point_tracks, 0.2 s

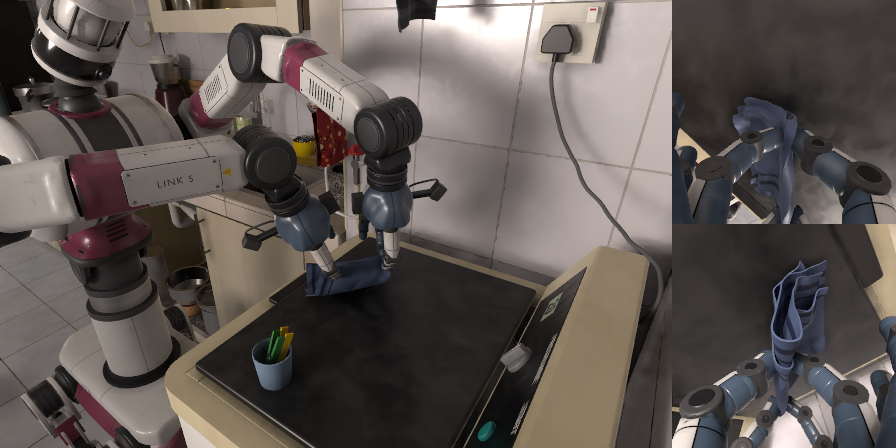R -8 69 700, 37 67 64, -29 -57 77, 0, tips 0 -11 146, 23 78 145, 0 6 148, -23 78 145. L 84 56 718, 5 81 58, 15 57 -81, 0, tips 0 11 144, 23 -80 144, 0 -5 146, -23 -78 145. Camera 459, -3 -89 -46
0: (299.1, 215.0, 0.624)
1: (331.8, 268.9, 0.693)
2: (328.3, 261.1, 0.708)
3: (0.000, -0.011, 0.146)
4: (0.023, 0.078, 0.145)
5: (0.000, 0.006, 0.148)
6: (-0.023, 0.078, 0.145)
10: (385.6, 196.0, 0.649)
11: (385.9, 260.1, 0.710)
12: (383.1, 252.6, 0.726)
13: (0.000, 0.011, 0.144)
14: (0.023, -0.080, 0.144)
15: (0.000, -0.005, 0.146)
16: (-0.023, -0.078, 0.145)

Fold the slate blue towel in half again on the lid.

0: (299.9, 214.3, 0.622)
1: (331.7, 268.2, 0.692)
2: (328.2, 260.3, 0.707)
3: (0.000, 0.007, 0.138)
4: (0.023, 0.077, 0.145)
5: (0.000, -0.022, 0.132)
10: (386.9, 194.1, 0.644)
11: (385.4, 258.1, 0.707)
12: (382.6, 250.5, 0.723)
13: (0.000, -0.020, 0.125)
14: (0.023, -0.080, 0.145)
15: (0.000, 0.037, 0.111)
